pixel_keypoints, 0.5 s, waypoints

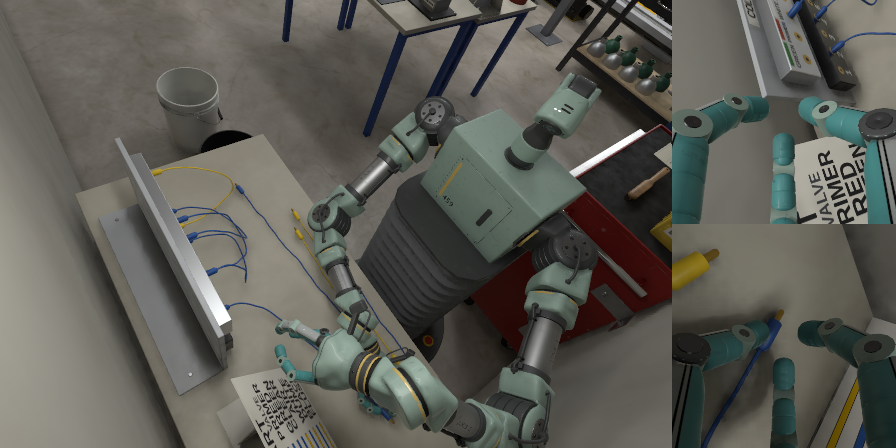R 119 435 934, 30 92 25, -45 37 -81, 26, tips 0 -21 147, 18 10 147, -19 11 146. L -85 200 684, -81 -15 57, 59 -14 80, 26, tips 0 21 146, 19 -10 146, -18 -11 147. Base. Camera 1018, 20 -53 -83

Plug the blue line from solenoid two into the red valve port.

R534717519551765521543790515t500500500i500500500m500501500 L506704500460660504440676497t500500500i501499500m499500500 B500500500
